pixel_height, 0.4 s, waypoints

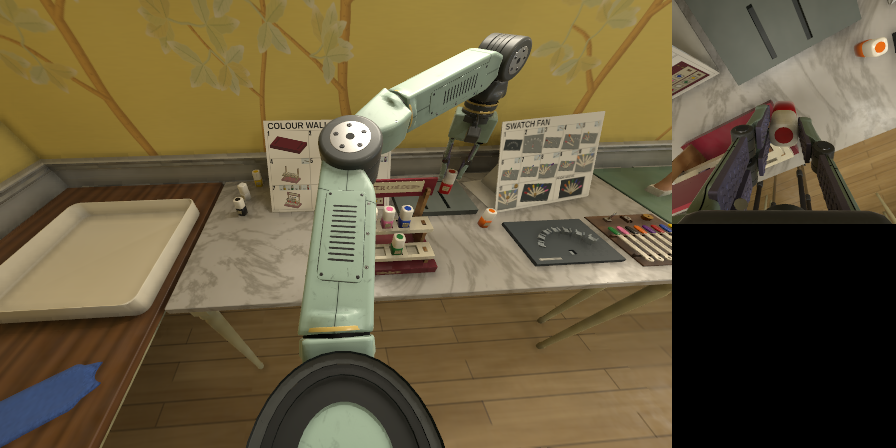R 312 328 522, 0 100 0, 92 0 -40, 28. Base. Camera 548, 0 72 70, 100 0 0

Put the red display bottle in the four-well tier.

R459166270500484501472 B500500500
